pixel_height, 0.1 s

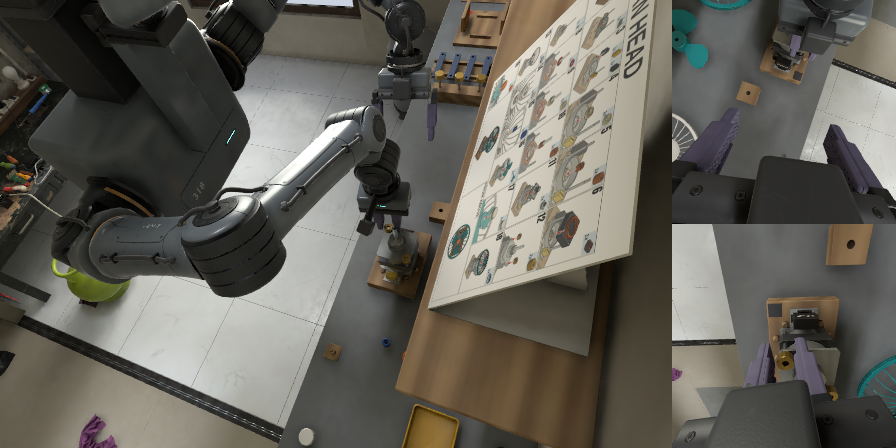R -51 799 455, 0 100 0, 98 0 -21, 25. L -1 689 596, -10 86 -49, -98 0 20, 94. Base. Camera 907, -18 85 49, 98 20 0

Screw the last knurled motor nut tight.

R386221108500445500500 L404132218
